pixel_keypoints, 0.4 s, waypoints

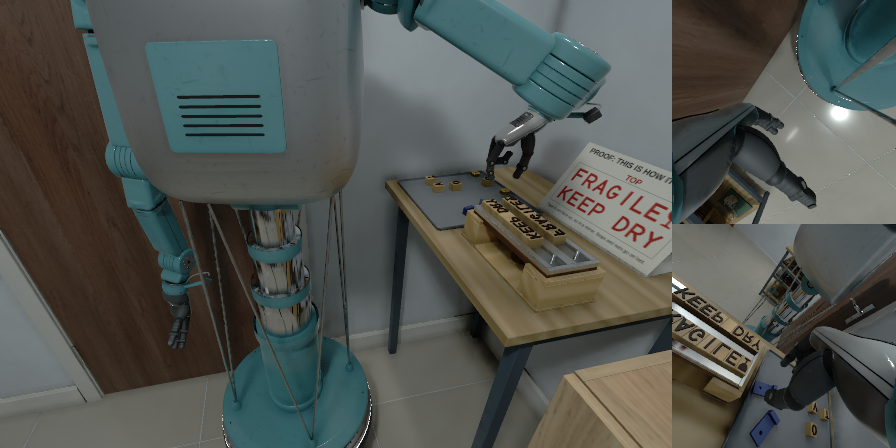R 383 -114 795, 3 85 52, -100 6 -5, 26, tips 15 18 124, 15 76 125, 7 43 74. L -415 309 906, -2 92 -40, 23 -38 -90, 96, tips 15 12 123, 21 -106 124, 4 -106 125. Base. Camera 1268, -3 -85 -52

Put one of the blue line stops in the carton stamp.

R673345541669418549653425525t500499500i500500500m500500500 L349607500t500500500
